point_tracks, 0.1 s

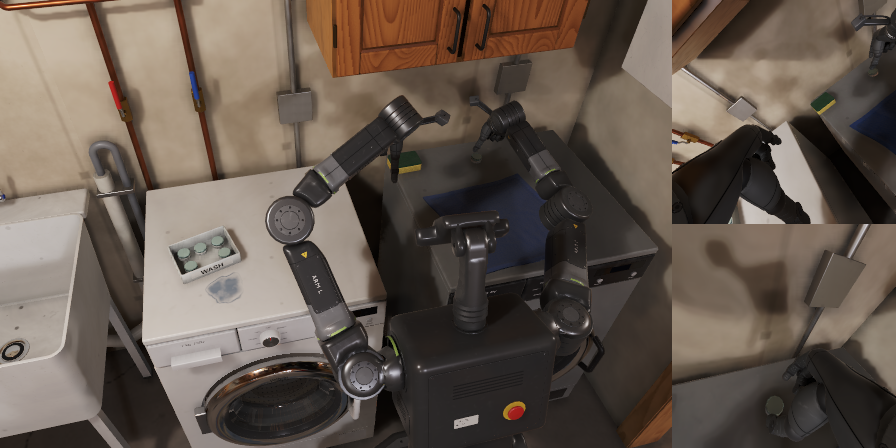R 447 -256 1682, -29 55 78, 48 -62 62, 35, tips 15 12 124, 15 81 125, 6 44 75, -10 40 66, -21 39 60. L 123 -148 1304, 1 71 70, 23 68 -70, 72, tips 15 12 123, 16 -105 124, 6 -44 75, -10 -40 66, -22 -39 60. Camera 1081, -1 -71 -70
0: (499.2, 113.4, 1.588)
1: (476.0, 145.5, 1.665)
2: (481.6, 136.2, 1.699)
3: (0.015, 0.012, 0.124)
4: (0.015, 0.081, 0.125)
5: (0.006, 0.044, 0.075)
6: (-0.010, 0.040, 0.066)
7: (-0.021, 0.039, 0.060)
10: (389.1, 119.4, 1.219)
11: (391.7, 173.4, 1.272)
12: (380.6, 150.3, 1.336)
13: (0.015, 0.012, 0.123)
14: (0.016, -0.105, 0.124)
15: (0.006, -0.044, 0.075)
16: (-0.010, -0.040, 0.066)
17: (-0.022, -0.039, 0.060)

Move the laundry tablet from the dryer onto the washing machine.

0: (496.9, 122.3, 1.608)
1: (474.6, 152.6, 1.688)
2: (479.0, 145.3, 1.715)
3: (0.015, 0.019, 0.124)
4: (0.016, 0.075, 0.125)
5: (0.006, 0.044, 0.074)
6: (-0.010, 0.040, 0.065)
7: (-0.021, 0.039, 0.059)
10: (389.0, 119.5, 1.219)
11: (391.7, 173.4, 1.272)
12: (380.5, 150.4, 1.336)
14: (0.016, -0.106, 0.124)
15: (0.007, -0.043, 0.075)
17: (-0.021, -0.039, 0.060)
